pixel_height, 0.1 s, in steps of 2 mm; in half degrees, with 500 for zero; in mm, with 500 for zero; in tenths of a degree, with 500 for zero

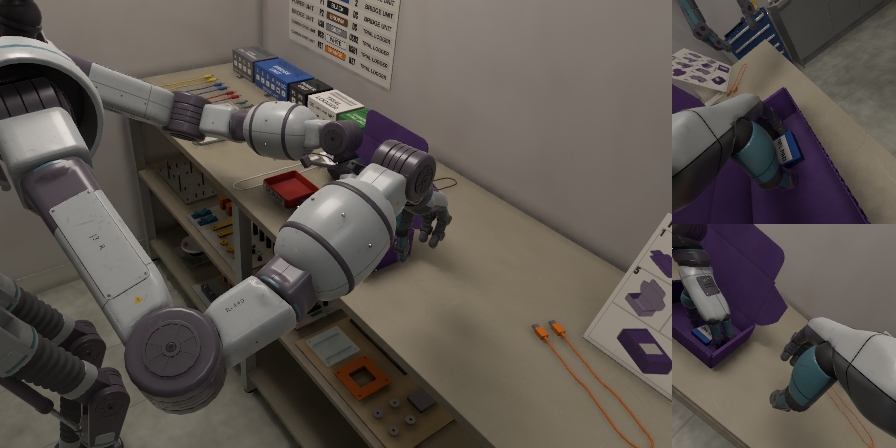R 195 666 899, 0 100 1, 68 -1 74, 60, tips 22 18 153, 29 98 155, 6 98 155. L 95 821 1110, 0 100 0, -57 0 82, 70, tips 21 -13 153, 30 -102 154, 6 -105 154. Base. Camera 1697, 3 57 82, 100 -6 0

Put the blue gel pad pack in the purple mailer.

Rt500500500i500499500m500500500 L355239440500500500499t500500500i500499500m500502500 B500500500
